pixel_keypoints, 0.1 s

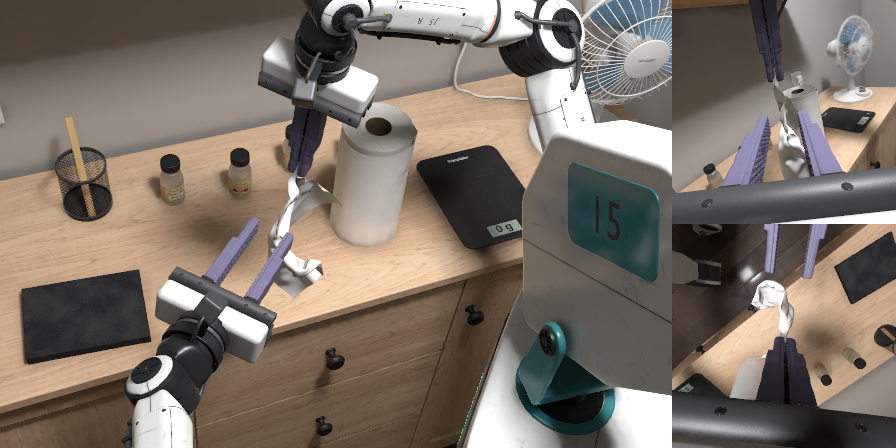R -46 -79 1092, -17 61 77, -90 -41 12, 2. L -85 17 1066, 37 -61 70, 90 41 -12, 36. Camera 1962, 9 -65 -76

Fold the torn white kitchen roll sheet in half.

R478306500469411500458403500 L389612502
